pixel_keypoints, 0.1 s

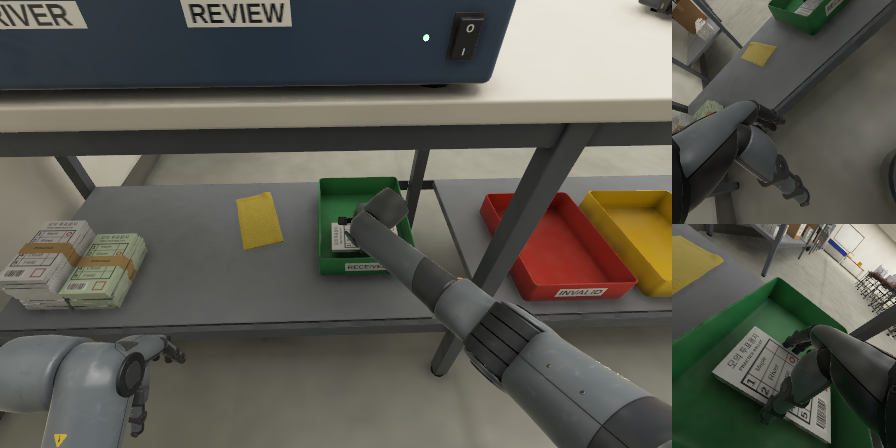R 69 30 894, -7 70 71, -4 -71 70, 96, tips 17 -7 124, 29 106 123, 6 106 124, -18 105 121. L -289 266 536, -1 85 52, -4 52 -85, 96, tips 17 13 122, 29 -106 123, 6 -107 125, -18 -107 121. Head -2 45. Camera 948, 0 -71 -71

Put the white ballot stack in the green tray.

R530471509526541515523500503t500518503i500488503m500497500r501494501 L299669499
